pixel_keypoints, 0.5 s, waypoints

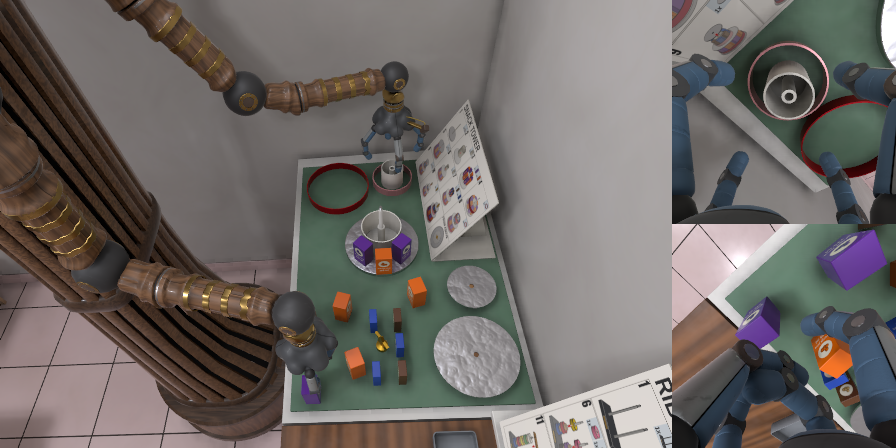R -53 337 1081, 9 60 80, 99 -17 1, 0, tips 0 20 148, 37 0 179, 0 -24 109, -37 0 179. L 187 -239 1477, 9 60 79, 13 78 -61, 136, tips 0 78 178, 78 0 179, 0 -78 179, -78 0 179. Base. Camera 1195, -9 -60 -79

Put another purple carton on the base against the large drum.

R462703485466732486474731485t500508491i500500500m500497505r500500500 L556347500561417498551365502t500500500i500500500m500500500r500500500 B500500500
